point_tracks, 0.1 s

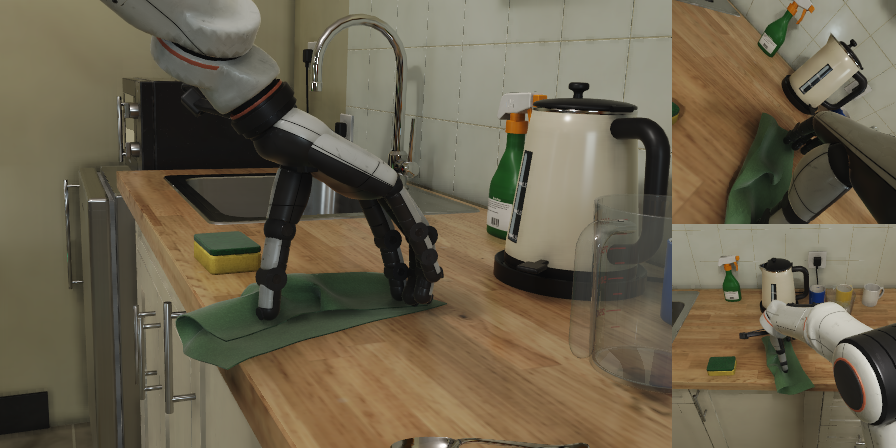R 3 72 752, 3 99 10, 91 -7 41, 132, tips 22 -10 177, 30 143 178, 6 143 178, -17 144 173, -40 143 148. Camera 1156, 3 -98 -21
0: (334.3, 176.0, 0.740)
1: (268.9, 300.6, 0.720)
2: (402.2, 284.2, 0.783)
3: (0.022, -0.010, 0.177)
4: (0.030, 0.143, 0.178)
5: (0.006, 0.143, 0.178)
6: (-0.017, 0.144, 0.173)
7: (-0.040, 0.143, 0.148)

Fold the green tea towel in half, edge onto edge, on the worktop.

0: (328.7, 178.3, 0.734)
1: (258.8, 301.8, 0.721)
2: (400.8, 289.7, 0.767)
3: (0.023, -0.010, 0.177)
5: (0.006, 0.143, 0.177)
